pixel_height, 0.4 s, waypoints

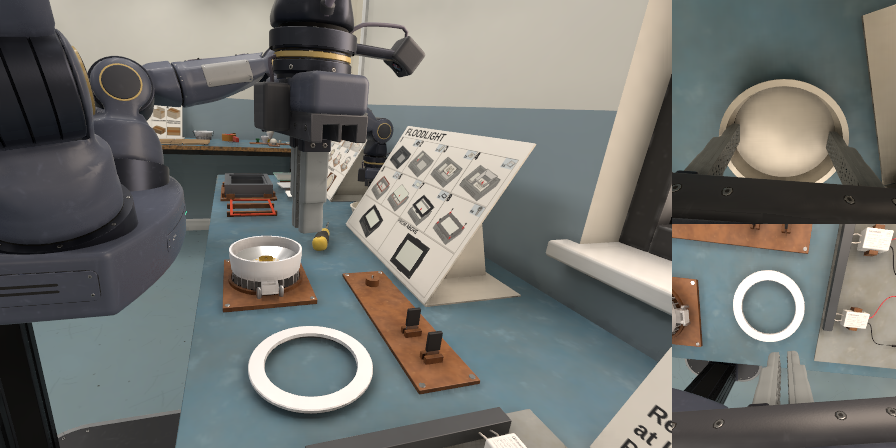R -21 97 321, 0 100 0, 45 0 -89, 7. L 120 276 1042, 0 100 0, -10 0 -99, 88. Base. Camera 293, 2 31 95, 100 -6 0

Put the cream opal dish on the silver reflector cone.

R306215196500500500502 L363187077500500500506 B500500500
